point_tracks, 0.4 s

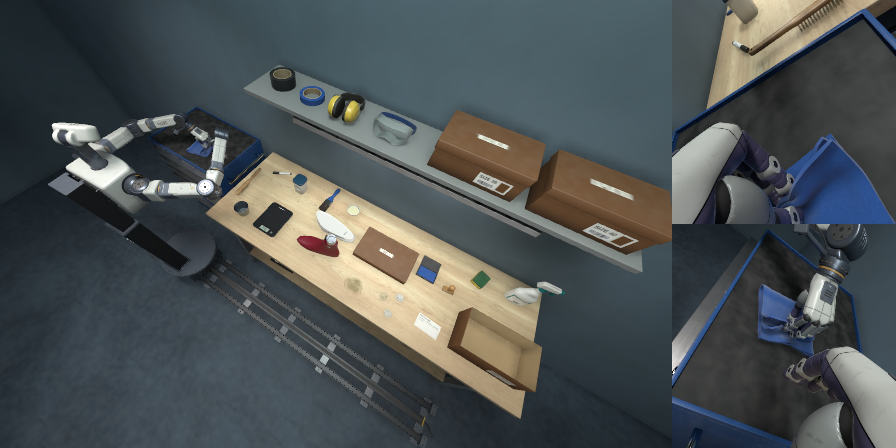R -737 -454 1526, -5 50 87, -74 -60 30, 96, tips 15 -12 123, 21 103 125, 4 106 125, -12 107 122, -27 102 104. L -936 -555 1715, -6 50 87, -95 -30 11, 4, tips 14 -32 126, 22 -51 126, 4 -52 127, -12 -48 122, -28 -49 110. Base. Camera 1342, 5 -50 -87
0: (212.7, 137.1, 1.422)
1: (225.6, 156.9, 1.508)
2: (214.9, 147.7, 1.544)
3: (0.015, -0.012, 0.123)
4: (0.021, 0.103, 0.125)
5: (0.004, 0.106, 0.125)
6: (-0.012, 0.107, 0.122)
7: (-0.027, 0.102, 0.104)
10: (198.0, 132.3, 1.611)
11: (203.8, 145.6, 1.717)
12: (206.8, 146.5, 1.714)
13: (0.014, -0.032, 0.126)
14: (0.022, -0.051, 0.126)
15: (0.004, -0.052, 0.127)
16: (-0.012, -0.048, 0.122)
17: (-0.028, -0.049, 0.110)
base: (0.000, 0.000, 0.000)

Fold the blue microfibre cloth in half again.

0: (212.7, 137.1, 1.422)
1: (225.6, 156.9, 1.508)
2: (214.8, 147.7, 1.544)
4: (0.021, 0.106, 0.124)
7: (-0.028, 0.104, 0.102)
10: (196.8, 129.1, 1.591)
11: (203.0, 142.8, 1.696)
12: (205.5, 143.5, 1.694)
13: (0.016, -0.053, 0.120)
14: (0.020, -0.039, 0.122)
15: (0.005, -0.046, 0.124)
17: (-0.028, -0.050, 0.110)
